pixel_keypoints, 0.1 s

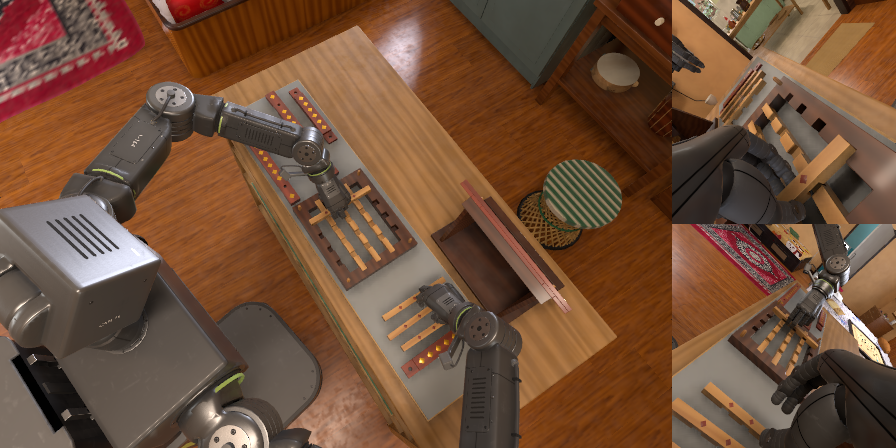R 195 178 884, 0 36 93, -53 -79 30, 22, tips 13 22 105, 19 56 106, 5 56 105, -8 34 56, -18 33 50. L -7 -36 1080, 9 30 95, -51 -80 30, 11, tips 12 -26 105, 18 -49 104, 3 -49 103, -8 -34 55, -17 -33 50. Base. Camera 1041, -1 -36 -93

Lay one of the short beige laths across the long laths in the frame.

R605609500t500500500m499500500r500500500l500500501 L493450504494473502497483505t500496499i500501500m500501499r500500499l500500500 B500500500
